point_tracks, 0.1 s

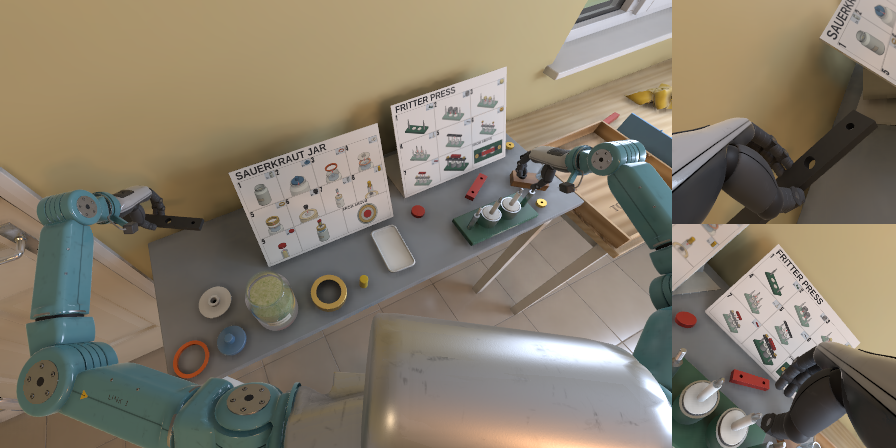R 519 -122 847, 8 45 89, -40 -80 44, 34, tips 15 22 124, 21 71 126, 4 72 125. L -450 -14 786, 2 51 86, -10 86 -50, 24, tips 14 -25 124, 21 -64 125, 5 -64 125. Base. Camera 846, -4 -54 -84
0: (551.3, 148.2, 0.740)
1: (534.3, 185.3, 0.835)
2: (520.8, 170.5, 0.859)
3: (0.015, 0.022, 0.124)
4: (0.021, 0.071, 0.126)
5: (0.004, 0.072, 0.125)
10: (126.7, 188.4, 0.682)
11: (151.5, 224.8, 0.775)
12: (158.3, 209.9, 0.797)
13: (0.014, -0.025, 0.124)
14: (0.021, -0.064, 0.125)
15: (0.005, -0.064, 0.125)
base: (0.000, 0.000, 0.000)

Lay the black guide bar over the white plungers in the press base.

0: (551.3, 148.2, 0.740)
1: (534.3, 185.3, 0.835)
2: (520.8, 170.6, 0.859)
3: (0.015, 0.023, 0.124)
4: (0.021, 0.072, 0.125)
10: (126.7, 188.4, 0.682)
11: (152.7, 222.2, 0.778)
12: (157.2, 212.3, 0.793)
13: (0.018, -0.056, 0.113)
14: (0.020, -0.044, 0.118)
15: (0.005, -0.054, 0.121)
base: (0.001, -0.004, 0.004)
